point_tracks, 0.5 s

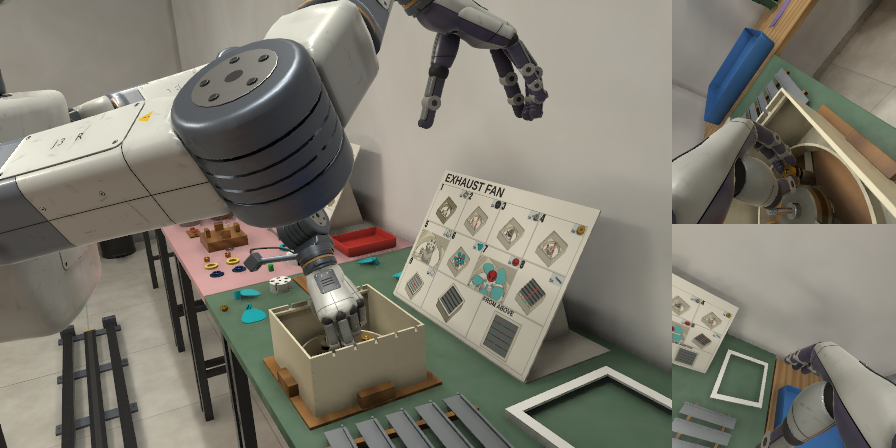R 161 -128 668, 8 95 29, 98 -13 14, 96, tips 15 -12 123, 21 106 124, 4 106 125, -13 107 122, -28 104 102. L 9 210 957, 26 92 30, -27 -23 94, 8, tips 16 -35 124, 24 -59 125, 5 -58 125, -10 -43 56, -22 -42 51. Base. Camera 1346, -8 -95 -29
0: (473.5, 1.1, 0.633)
1: (426.4, 117.1, 0.660)
2: (521.7, 107.0, 0.676)
3: (0.015, -0.012, 0.123)
4: (0.021, 0.106, 0.124)
5: (0.004, 0.106, 0.125)
6: (-0.013, 0.107, 0.122)
7: (-0.028, 0.104, 0.102)
10: (320.8, 286.0, 0.921)
11: (338.0, 346.6, 0.970)
12: (342.8, 354.0, 0.944)
13: (0.016, -0.035, 0.124)
14: (0.024, -0.059, 0.125)
15: (0.005, -0.058, 0.125)
16: (-0.010, -0.043, 0.056)
17: (-0.022, -0.042, 0.051)
base: (0.000, 0.000, 0.000)

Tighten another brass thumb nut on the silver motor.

0: (472.4, 0.8, 0.633)
1: (425.4, 116.7, 0.660)
2: (520.7, 106.5, 0.677)
10: (319.6, 286.0, 0.920)
11: (338.8, 347.3, 0.965)
12: (341.7, 352.7, 0.946)
13: (0.015, -0.045, 0.121)
14: (0.023, -0.054, 0.123)
15: (0.005, -0.054, 0.123)
16: (-0.011, -0.043, 0.056)
